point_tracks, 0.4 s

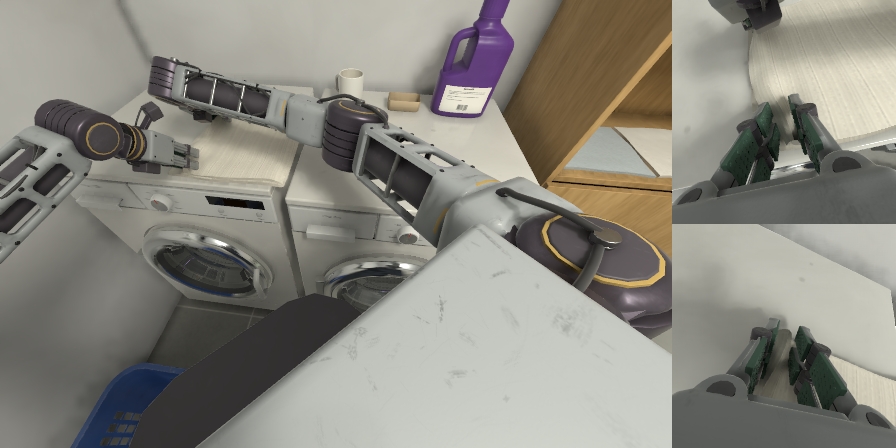R -339 -328 756, 0 -17 99, 100 -2 -1, 23. L -363 -159 620, 10 -7 99, 99 9 -9, 24. Camera 421, 0 -63 -78
0: (198.4, 99.0, 0.637)
1: (212.5, 111.8, 0.756)
2: (227.2, 111.5, 0.756)
10: (142.7, 146.1, 0.501)
11: (193.1, 157.8, 0.618)
12: (176.1, 156.6, 0.622)

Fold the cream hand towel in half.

0: (200.8, 99.5, 0.639)
1: (217.9, 112.3, 0.757)
2: (226.9, 111.9, 0.757)
10: (145.5, 146.9, 0.502)
11: (192.5, 158.1, 0.620)
12: (182.3, 157.6, 0.623)
